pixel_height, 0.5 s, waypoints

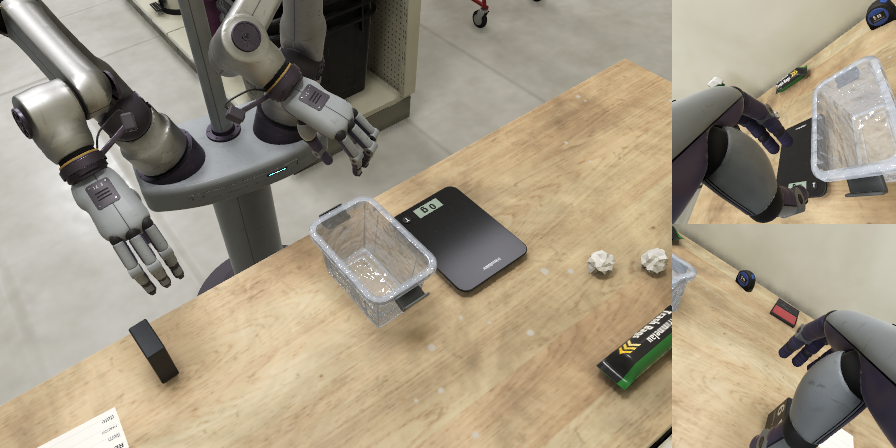R -305 670 532, 16 99 -5, 56 -13 -82, 90, tips 17 -1 137, 27 105 138, 6 106 138, -17 107 134. L -23 657 710, 24 97 9, -85 17 51, 47, tips 17 -22 136, 26 -85 138, 6 -87 138, -15 -88 134. Camera 870, -4 75 65, 100 5 0

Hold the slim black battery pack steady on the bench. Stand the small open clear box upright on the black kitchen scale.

R136329121496498490503t500498500i500501500m500500500r500500500 L317218155501466481506t499506500i500498500m500501500r500501500
